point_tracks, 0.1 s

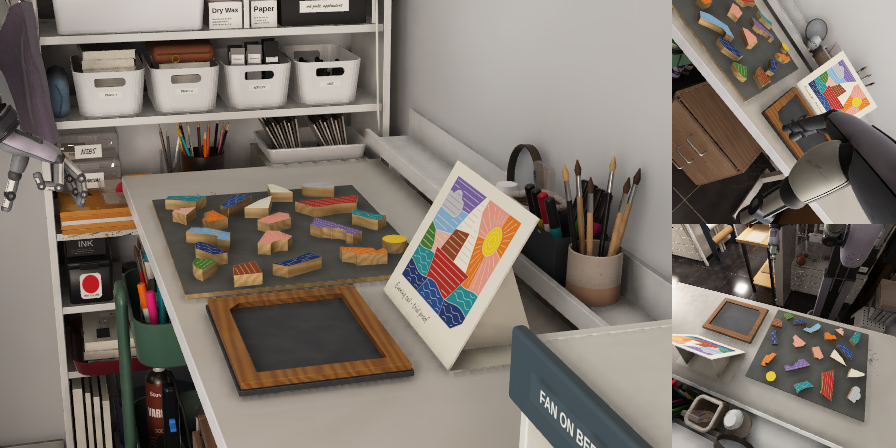R -414 -32 1557, 0 95 32, 94 -11 33, 81, tips 13 -11 103, 20 89 104, 5 90 105, -8 33 55. Base. Camera 675, 0 -95 -32
0: (35.2, 117.7, 1.518)
1: (5.7, 204.3, 1.540)
2: (78.5, 196.9, 1.573)
3: (0.013, -0.011, 0.103)
4: (0.020, 0.089, 0.104)
5: (0.005, 0.090, 0.105)
6: (-0.008, 0.033, 0.055)
base: (0.000, 0.000, 0.000)

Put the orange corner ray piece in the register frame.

0: (37.2, 135.8, 1.526)
1: (7.9, 221.7, 1.548)
2: (80.3, 213.9, 1.581)
3: (0.013, -0.010, 0.103)
